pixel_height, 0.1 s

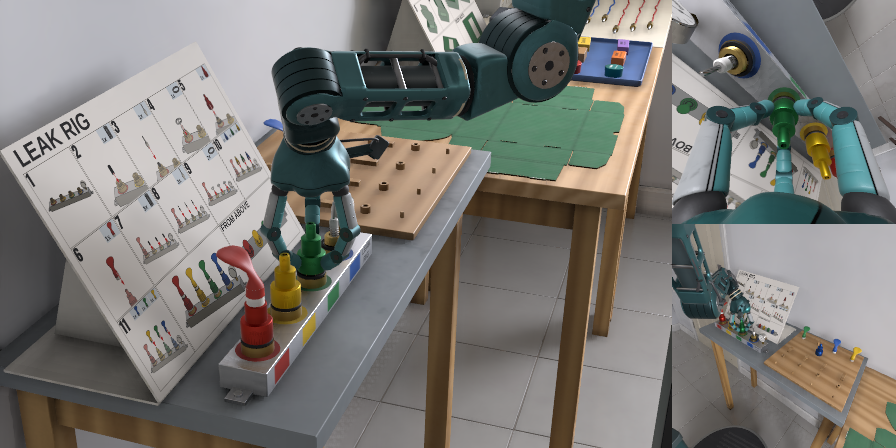R -32 548 1064, -1 100 0, -1 0 -100, 28, tips 0 -22 151, 19 11 152, -19 11 152. Base. Camera 605, 0 43 90, 100 0 0

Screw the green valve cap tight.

R311252056499509498485t500519491i475485485m525486485 B500500500
